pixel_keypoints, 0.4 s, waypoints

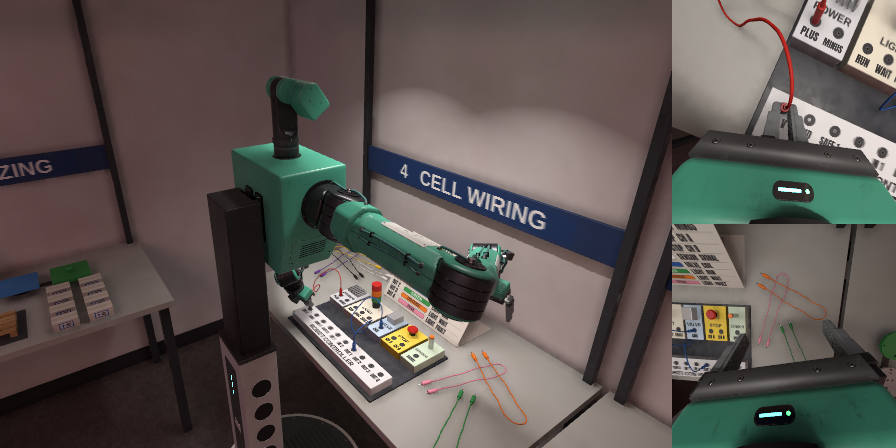R 434 240 1276, 25 74 62, 72 28 -63, 110. L -107 313 1766, 33 62 71, 76 27 -59, 12. Base. Camera 1089, -1 -91 -42

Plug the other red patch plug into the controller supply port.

R649582500 L460597503474622505470619501 B500500500
